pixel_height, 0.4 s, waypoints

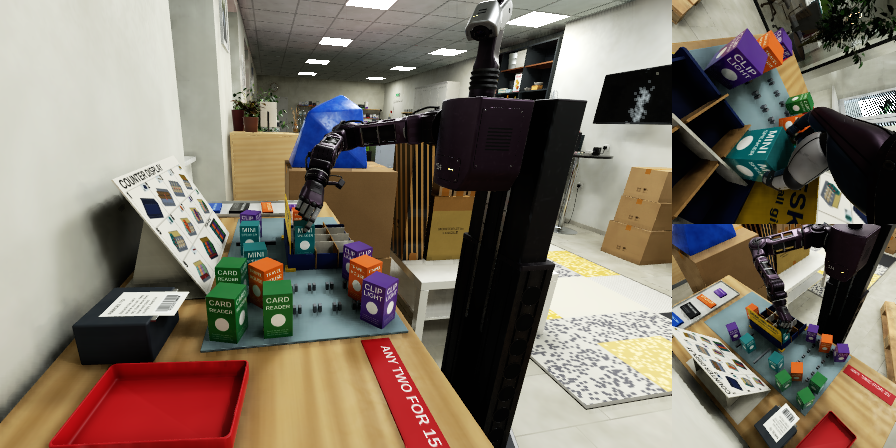R -72 265 808, -40 91 -7, 19 0 -98, 31, tips 13 9 104, 13 68 105, 5 38 53, -8 35 47, -18 35 42. Base. Camera 386, 1 30 95, 100 -4 0

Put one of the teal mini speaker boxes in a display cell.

R304228111501500500486t501516498i501483497m500500500r500499501l501499501 B500500500
